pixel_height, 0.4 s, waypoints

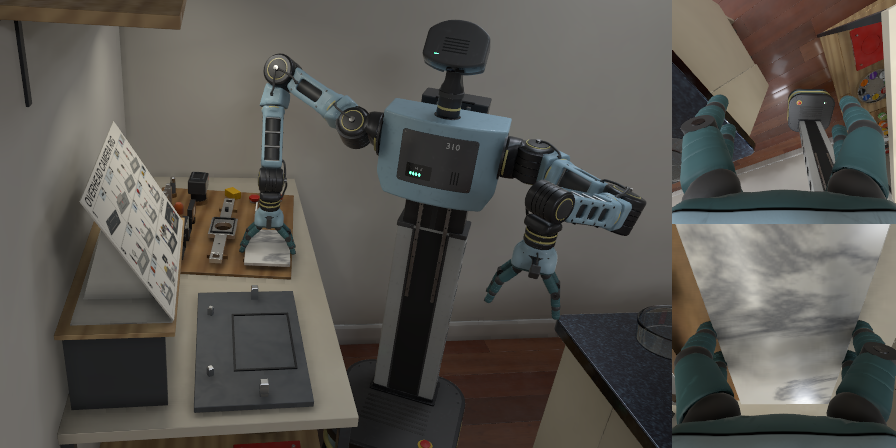R -118 955 1651, 0 100 0, 100 0 7, 112, tips 19 -74 127, 19 75 126, -19 75 126, -19 -75 126. L 441 694 1071, 0 100 0, -95 0 31, 112, tips 19 66 131, 19 -66 131, -19 -66 131, -19 66 131. Base. Camera 978, 4 46 89, 100 -9 0

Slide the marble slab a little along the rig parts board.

R267245029500500500500t500516506i500478507m500477508r500521507 L522299284 B500500500
